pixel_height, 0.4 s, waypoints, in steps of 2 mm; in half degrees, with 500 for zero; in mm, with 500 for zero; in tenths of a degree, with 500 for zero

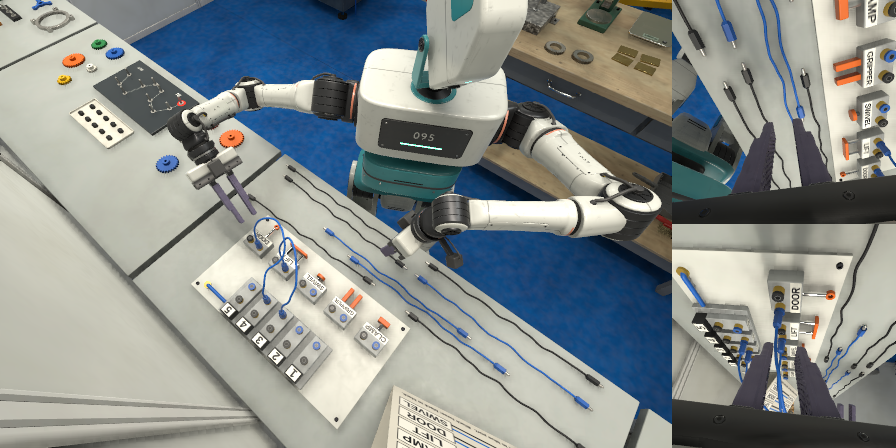R -236 768 462, 47 70 -53, 75 1 66, 28. L 140 766 366, -27 94 19, -73 -7 -68, 23. Base. Camera 1767, 0 87 49, 100 0 0

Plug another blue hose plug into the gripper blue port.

R245214500 L361252466549486522500 B500500500
